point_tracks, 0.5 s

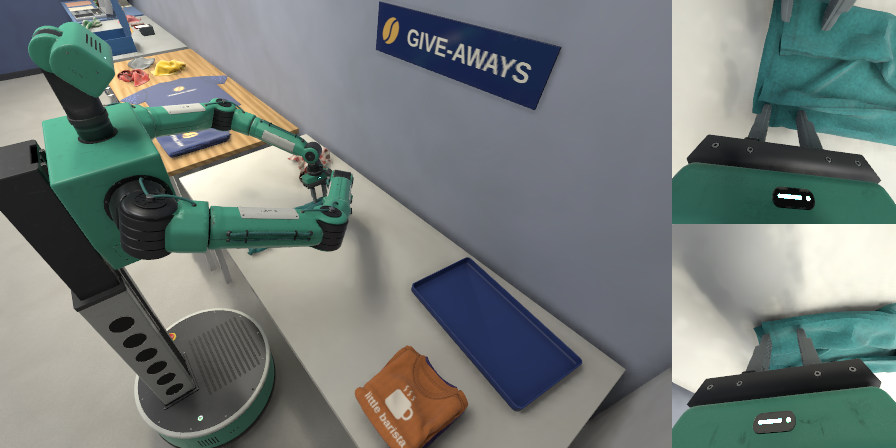R -6 -34 1379, -12 58 81, -84 37 -39, 38. L -68 -109 1459, 13 84 53, -85 37 -38, 38. Base. Camera 950, 0 -73 -69
0: (337.2, 195.7, 1.283)
1: (339.5, 212.1, 1.391)
2: (327.5, 217.3, 1.368)
10: (314.7, 172.1, 1.396)
11: (313.3, 200.0, 1.448)
12: (324.9, 195.4, 1.471)
base: (0.000, 0.000, 0.000)

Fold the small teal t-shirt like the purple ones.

0: (337.5, 198.1, 1.291)
1: (339.7, 214.3, 1.399)
2: (327.8, 219.5, 1.376)
10: (314.9, 174.7, 1.404)
11: (313.5, 202.4, 1.457)
12: (325.0, 197.8, 1.479)
